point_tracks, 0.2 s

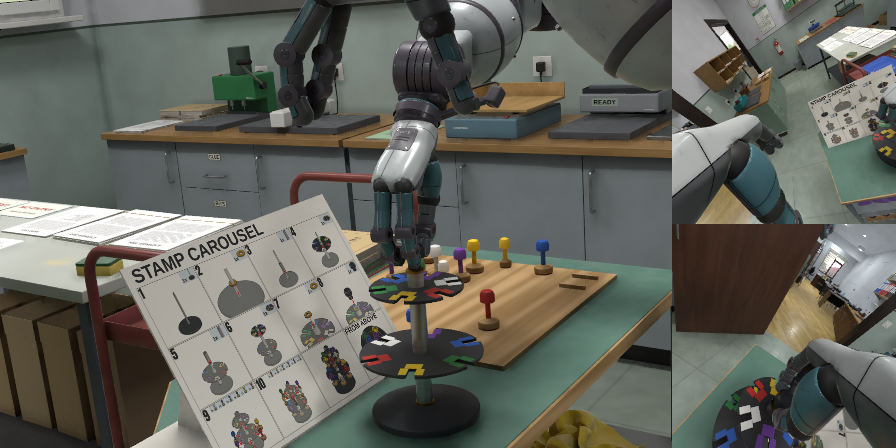R 104 33 1240, 10 96 25, -57 26 -78, 24, tips 21 36 153, 34 80 154, 9 81 154. L 42 -110 815, 10 96 25, 93 0 -38, 119, tips 21 14 152, 30 -130 154, 6 -130 154. Base. Camera 590, -10 -96 -25
0: (405.1, 159.2, 1.210)
1: (421.1, 243.0, 1.257)
2: (404.5, 252.3, 1.223)
3: (0.021, 0.036, 0.153)
4: (0.034, 0.080, 0.154)
5: (0.009, 0.081, 0.154)
10: (370.4, -44.1, 0.786)
11: (460.2, 93.8, 0.789)
12: (310.0, 101.5, 0.842)
13: (0.021, 0.014, 0.152)
14: (0.030, -0.130, 0.154)
15: (0.006, -0.130, 0.154)
base: (0.000, 0.000, 0.000)

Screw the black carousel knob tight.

0: (405.8, 159.0, 1.211)
1: (420.5, 244.8, 1.249)
2: (404.9, 250.1, 1.232)
3: (0.023, 0.046, 0.150)
4: (0.033, 0.075, 0.153)
5: (0.009, 0.076, 0.153)
10: (370.3, -43.9, 0.785)
11: (460.1, 94.1, 0.789)
12: (309.8, 101.7, 0.841)
